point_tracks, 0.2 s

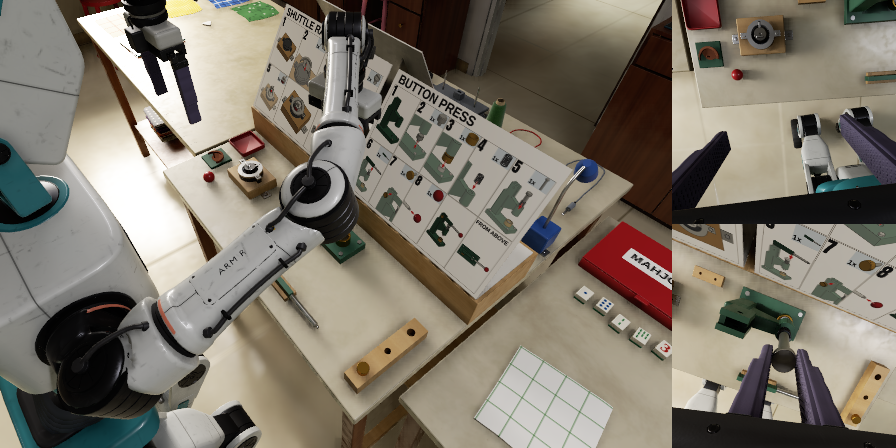R 15 -126 857, 0 66 75, 78 47 -41, 27. L -325 -249 870, 0 66 75, 67 55 -49, 128. Base. Camera 833, 0 -66 -75
0: (343.1, 109.2, 0.766)
1: (333.4, 155.9, 0.866)
2: (351.8, 165.3, 0.847)
10: (157.1, 43.5, 0.780)
11: (194.2, 116.6, 0.834)
12: (158.4, 86.4, 0.906)
base: (0.000, 0.000, 0.000)

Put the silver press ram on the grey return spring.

0: (343.1, 110.4, 0.768)
1: (338.6, 159.4, 0.863)
2: (346.5, 163.5, 0.854)
10: (157.0, 43.5, 0.780)
11: (194.1, 116.6, 0.834)
12: (158.4, 86.4, 0.906)
